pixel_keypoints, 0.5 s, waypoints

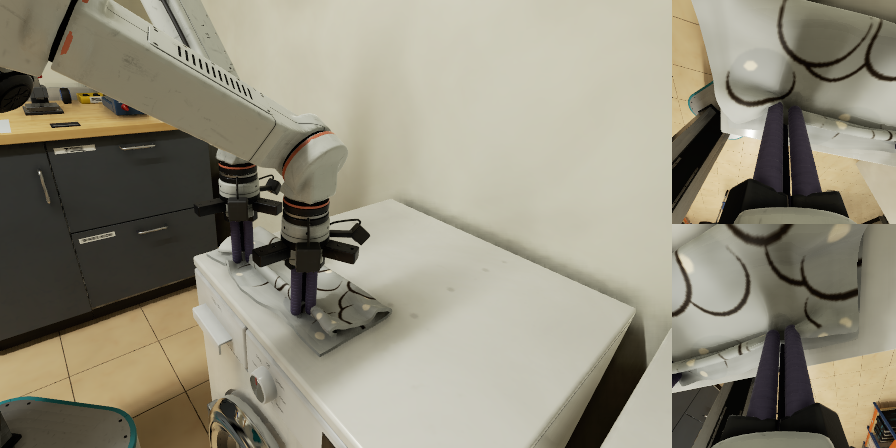R -52 128 587, -7 89 45, 93 22 -29, 9. L -176 61 709, -6 90 44, 93 20 -30, 10. Camera 406, 6 -90 -44

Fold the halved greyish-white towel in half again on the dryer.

R470520504461616503476622505 L406459504414547505404543502
